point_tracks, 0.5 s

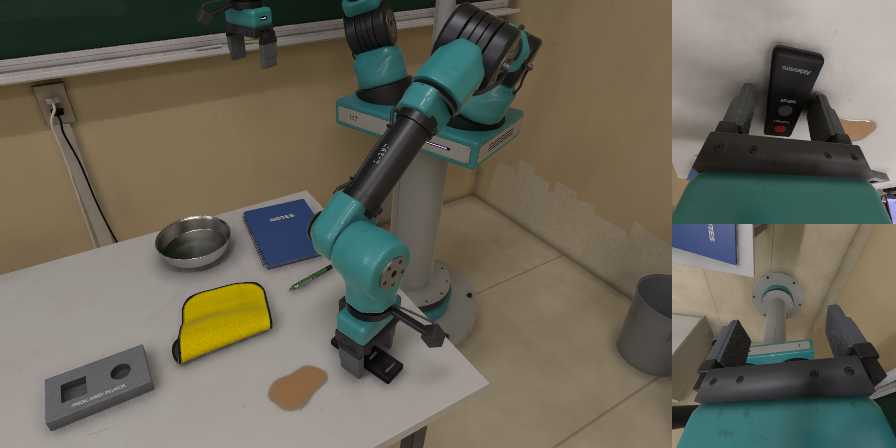R -185 -371 1011, 1 82 58, -75 -38 54, 94. L 50 202 722, 0 82 58, -66 43 -61, 66. Camera 596, -1 -82 -58
0: (245.4, -3.2, 0.941)
1: (269.1, 61.0, 0.980)
2: (235.9, 51.9, 1.042)
10: (369.3, 295.3, 0.653)
11: (349.0, 367.0, 0.696)
12: (382.5, 334.2, 0.749)

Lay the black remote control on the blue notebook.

0: (245.4, -3.2, 0.941)
1: (269.1, 61.0, 0.980)
2: (235.9, 51.8, 1.042)
10: (369.6, 295.3, 0.653)
11: (356.5, 360.0, 0.707)
12: (376.3, 340.6, 0.738)
